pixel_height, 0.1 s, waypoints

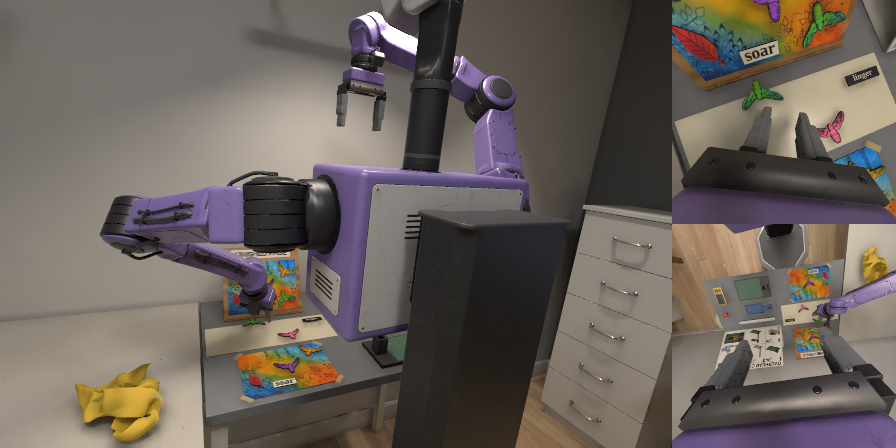R 53 -83 857, 0 100 0, -90 0 -44, 94. L -188 502 929, 5 85 52, 99 1 -12, 35. Base. Camera 560, 2 21 98, 100 -8 0

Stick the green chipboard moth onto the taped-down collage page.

R358123643 L254307055521464501500 B500500500
